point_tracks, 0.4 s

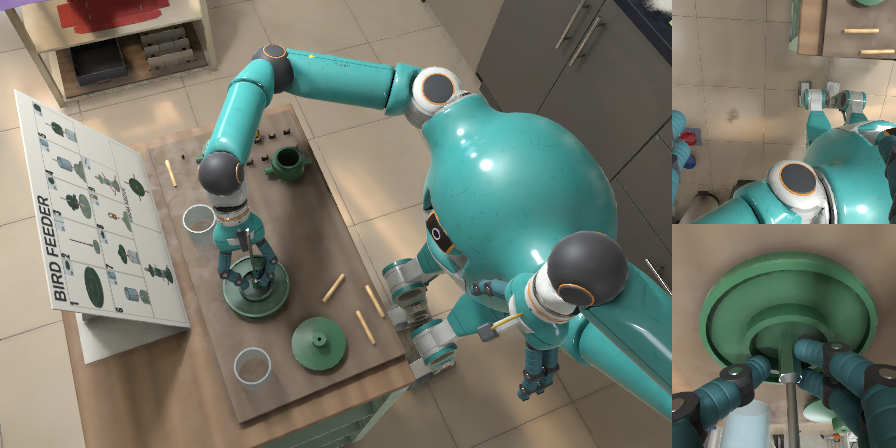R -157 103 1030, 13 79 60, 91 -33 24, 16, tips 0 -18 146, 12 15 147, -12 16 147. L 227 153 737, -7 47 88, -37 -83 41, 126, tips 0 75 145, 12 -74 147, -12 -74 147. Base. Camera 1019, 7 -47 -88
0: (236.6, 227.8, 0.958)
1: (242.7, 281.2, 1.026)
2: (260.9, 274.3, 1.034)
3: (0.000, -0.018, 0.146)
4: (0.012, 0.015, 0.147)
5: (-0.012, 0.016, 0.147)
10: (538.9, 306.4, 0.631)
11: (477.5, 288.4, 0.767)
12: (531.7, 387.7, 0.707)
13: (0.000, 0.075, 0.145)
14: (0.012, -0.074, 0.147)
15: (-0.012, -0.074, 0.147)
base: (0.000, 0.000, 0.000)

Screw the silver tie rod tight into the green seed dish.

0: (221.7, 240.2, 0.945)
1: (248.6, 284.2, 1.023)
2: (255.9, 274.0, 1.034)
3: (0.000, -0.009, 0.146)
4: (0.012, 0.012, 0.147)
5: (-0.012, 0.014, 0.147)
10: (539.2, 306.6, 0.631)
11: (477.7, 288.5, 0.767)
12: (532.0, 387.9, 0.706)
